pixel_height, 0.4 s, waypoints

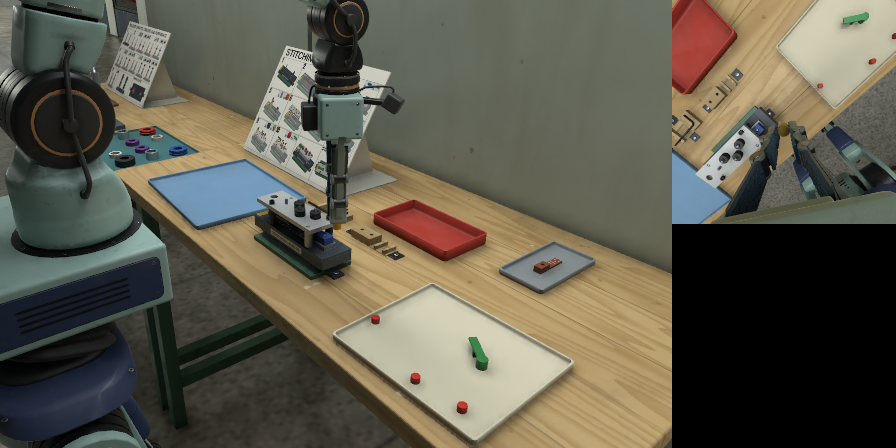R 4 373 809, 0 100 -1, 15 -1 -99, 19. Base. Camera 522, 0 45 90, 100 -1 0

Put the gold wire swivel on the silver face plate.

R291176147501458501497 B500500500
